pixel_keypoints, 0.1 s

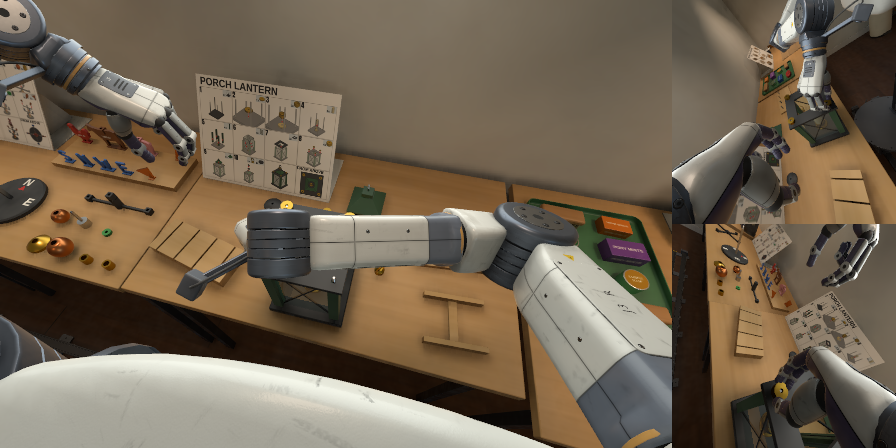R -131 67 527, 0 57 82, -54 -69 48, 16, tips 14 32 124, 24 63 125, 5 62 124, -10 40 60, -21 40 54. L -293 -117 506, 0 57 82, -100 1 -1, 44, tips 15 -17 124, 24 -77 125, 6 -76 125, -10 -40 66, -21 -39 59. Base. Head 14 55. Camera 1455, 0 -57 -82

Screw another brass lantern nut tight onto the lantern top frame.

R409495499427560506424546494t505528488i497486495m500488495r500501497l500501498 L290299500314397500348397500t500500500i500500500m500500500r500500500l500500500 B500500500
